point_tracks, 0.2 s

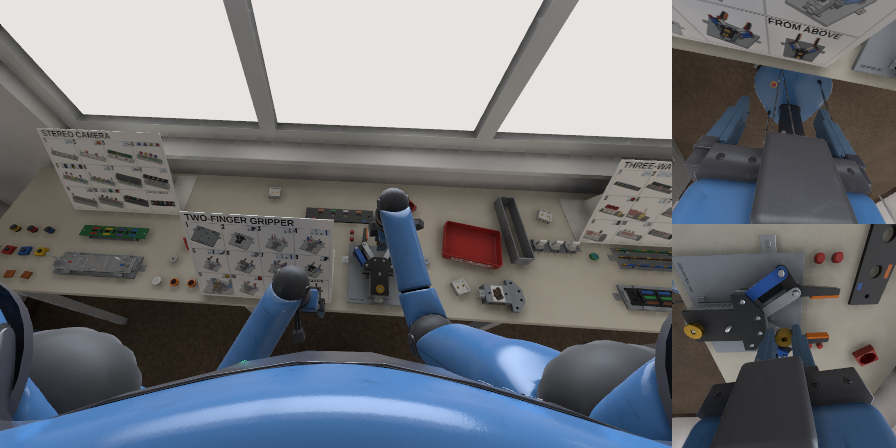R 142 61 878, 0 51 86, -9 -86 51, 24. L -92 239 760, 0 52 86, 100 6 -4, 94. Base. Camera 886, 0 -51 -86
0: (385.4, 223.0, 0.775)
1: (380.7, 248.3, 0.867)
2: (378.3, 236.1, 0.889)
10: (296.5, 297.0, 0.658)
11: (322.3, 310.8, 0.758)
12: (281.4, 308.0, 0.762)
base: (0.000, 0.000, 0.000)

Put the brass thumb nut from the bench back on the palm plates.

0: (386.0, 237.4, 0.752)
1: (381.6, 261.0, 0.845)
2: (378.3, 250.6, 0.863)
10: (296.5, 297.1, 0.657)
11: (322.4, 310.9, 0.758)
12: (281.4, 308.1, 0.762)
